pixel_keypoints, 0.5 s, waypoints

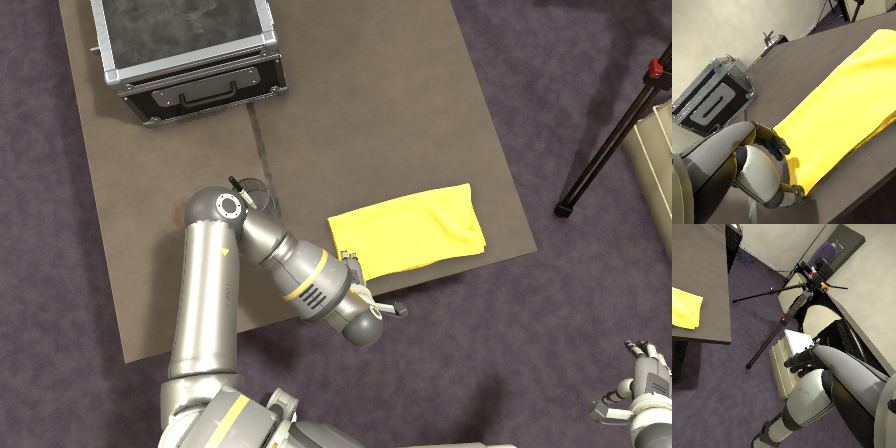R 464 242 892, 1 21 98, 50 -85 17, 81, tips 13 -10 103, 18 89 104, 3 89 105, -11 90 102, -24 88 86. L 34 107 1128, 0 17 99, 23 96 -16, 39, tips 12 -13 104, 20 -65 105, 5 -66 105, -8 -34 55, -18 -32 49. Camera 1181, -1 -21 -98

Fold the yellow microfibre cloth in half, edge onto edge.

R823727501 L528564493529594494521549495t500501500i500500500m500500500l500500500
